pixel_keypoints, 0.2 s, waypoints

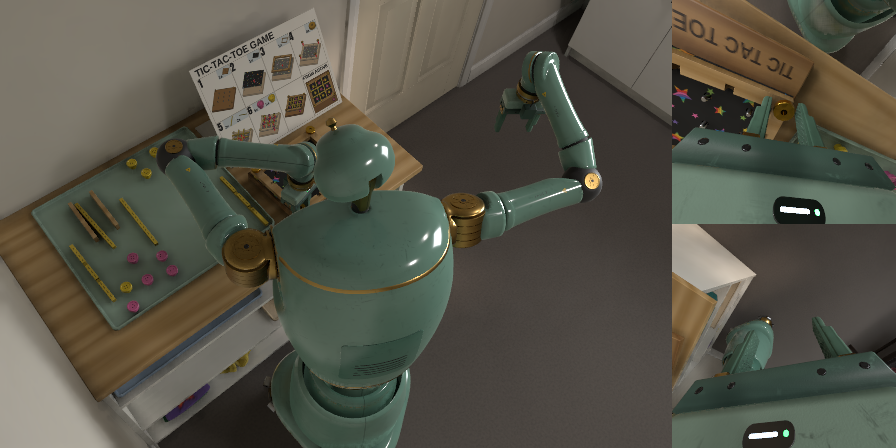R 474 -260 1584, -5 52 85, 100 -2 8, 75. L -93 -43 1585, -5 53 85, -57 68 -46, 34. Base. Camera 1386, 5 -53 -85

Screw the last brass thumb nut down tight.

R690306500658354500692353500 L464435500459484501469467499 B500500500
